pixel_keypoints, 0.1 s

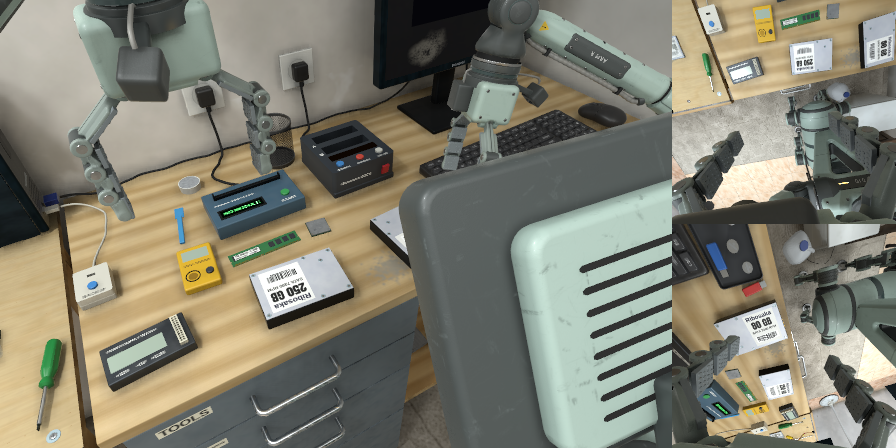R 189 -58 674, -13 85 51, 4 51 -86, 116. L -128 -32 409, 4 73 68, 88 -35 33, 116. Camera 579, -4 -73 -68

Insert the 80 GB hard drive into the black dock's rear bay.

R624336539609426528615477528 L322260500430414500287486500
